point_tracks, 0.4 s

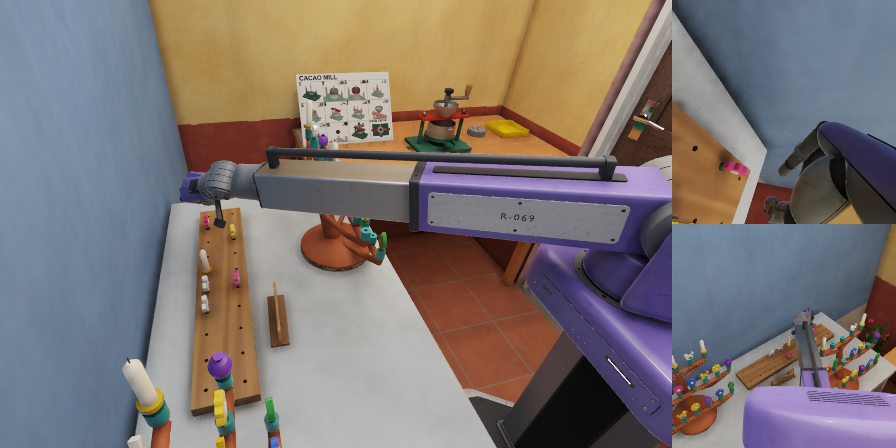R -344 -59 951, 1 15 99, -99 -10 2, 11, tips 15 27 122, 15 68 123, 6 37 87, -9 31 78, -18 32 70. Base. Camera 1468, 4 -80 -60
0: (186.6, 189.9, 0.832)
1: (211.1, 201.3, 0.950)
2: (199.8, 200.1, 0.951)
3: (0.015, 0.027, 0.122)
4: (0.015, 0.068, 0.123)
5: (0.006, 0.037, 0.087)
6: (-0.009, 0.031, 0.078)
7: (-0.018, 0.032, 0.070)
base: (0.000, 0.000, 0.000)

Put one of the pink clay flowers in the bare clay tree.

0: (186.0, 201.2, 0.872)
1: (209.4, 210.8, 0.990)
2: (198.4, 209.6, 0.991)
5: (0.006, 0.036, 0.087)
6: (-0.009, 0.031, 0.077)
7: (-0.018, 0.032, 0.071)
